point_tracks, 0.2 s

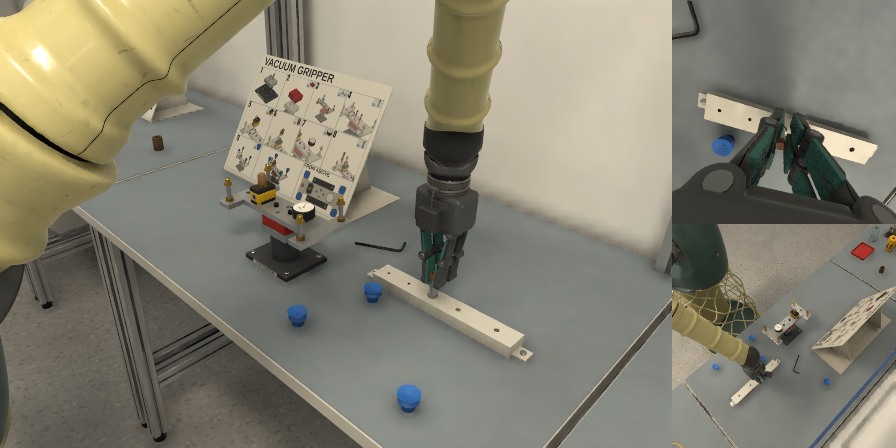R 167 76 919, 1 88 48, 71 34 -62, 11. Camera 576, -1 -87 -48
0: (445.1, 203.8, 0.861)
1: (430.8, 266.3, 0.929)
2: (446.5, 273.7, 0.910)

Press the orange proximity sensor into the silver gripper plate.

0: (445.0, 202.3, 0.860)
1: (433.3, 266.3, 0.924)
2: (443.5, 271.1, 0.912)
